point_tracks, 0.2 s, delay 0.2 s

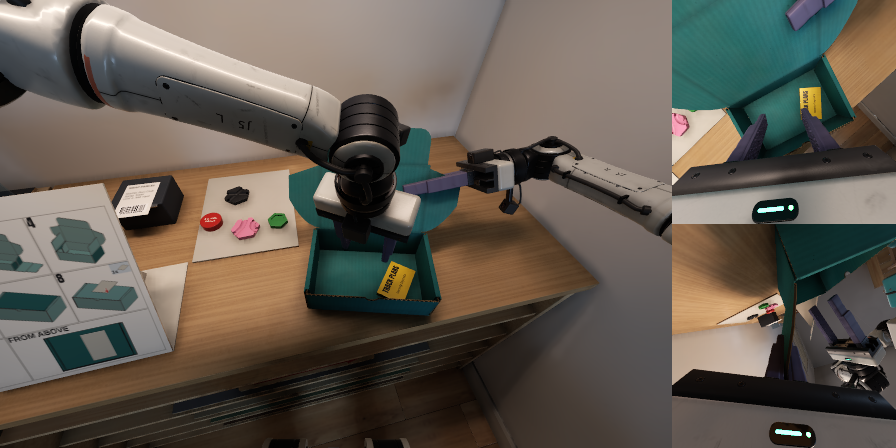R 146 -69 519, -97 20 12, -5 30 -95, 3. L 54 42 466, 11 46 88, 92 30 -27, 64. Base. Head 0 49. Camera 496, 0 -66 -75
0: (469.7, 175.2, 0.504)
1: (406.7, 187.6, 0.529)
2: (409.1, 189.6, 0.508)
10: (364.7, 213.6, 0.360)
11: (387.8, 253.8, 0.455)
12: (343.6, 238.9, 0.477)
base: (0.000, 0.000, 0.000)
head: (0.001, 0.849)

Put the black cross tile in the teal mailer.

0: (469.8, 174.9, 0.504)
1: (406.8, 187.5, 0.528)
2: (408.9, 189.3, 0.509)
10: (285.2, 200.4, 0.376)
11: (327.3, 240.3, 0.474)
12: (274.0, 229.7, 0.491)
